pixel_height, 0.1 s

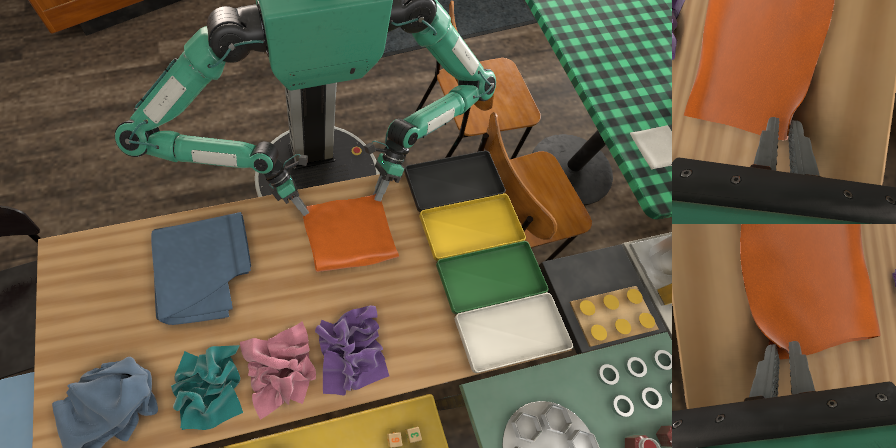R -57 1270 617, 53 73 -43, 20 -60 -78, 12. L 174 1271 669, -30 72 -63, -19 60 78, 12. Base. Camera 1293, 3 91 41, 100 -3 0

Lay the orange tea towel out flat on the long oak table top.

R303207027500500500500 L377194024 B500500500
